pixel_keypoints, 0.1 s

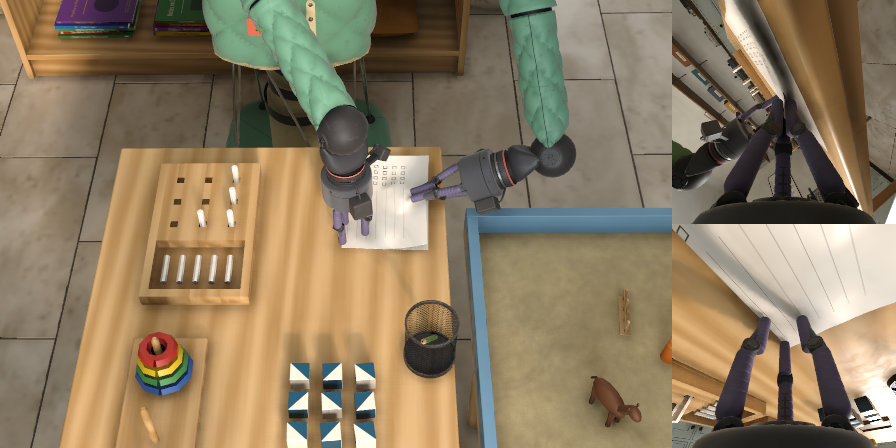R 25 8 1703, 6 62 78, 99 4 -11, 36. L 144 -50 1734, -89 27 37, 46 55 69, 4. Camera 1357, -3 -62 -79

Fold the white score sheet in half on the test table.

R510439503499506502527508503 L644424497585463500576442494
